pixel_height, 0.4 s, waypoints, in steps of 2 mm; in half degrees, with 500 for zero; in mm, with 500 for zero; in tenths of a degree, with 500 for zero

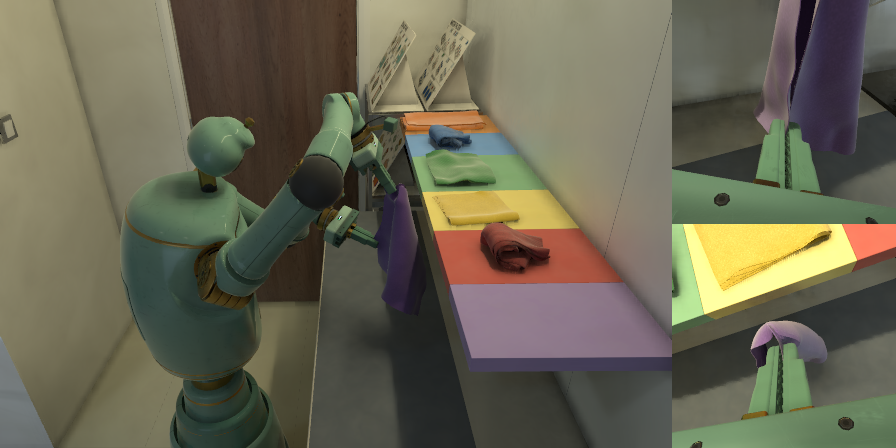R 109 483 1035, 53 85 -7, -13 0 -99, 2. L 78 667 1096, 87 30 -39, -45 16 -88, 2. Base. Camera 1767, -2 49 87, 100 3 0

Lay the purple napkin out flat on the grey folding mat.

R386186642491479502501 L368234555512504508501 B500500500
